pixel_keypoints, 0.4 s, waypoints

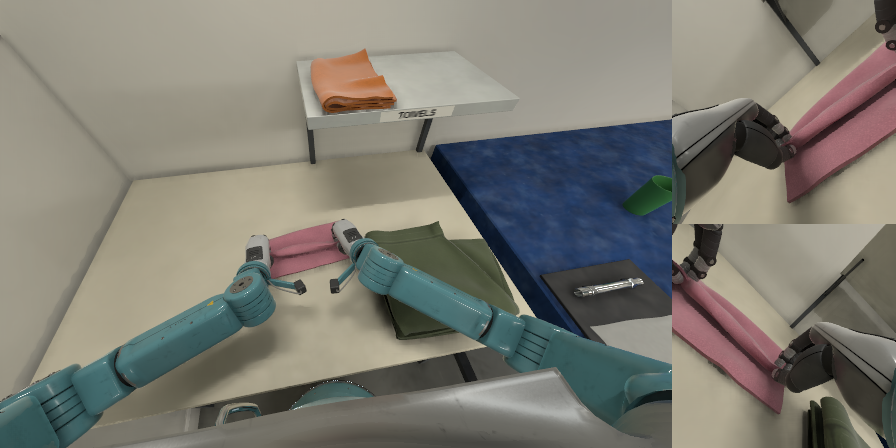R 9 51 650, -13 29 95, -32 -92 24, 1, tips 16 42 122, 21 59 125, 4 56 124. L -180 84 624, -11 29 95, 27 93 -25, 2, tips 16 -41 122, 21 -58 125, 4 -59 125. Base. Head -8 52. Camera 569, 0 -61 -79

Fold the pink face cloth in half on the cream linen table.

R510509499504531500502524497t501512495i499488496m500497499 L421532502431551502430543499t501489496i500510497m500506498
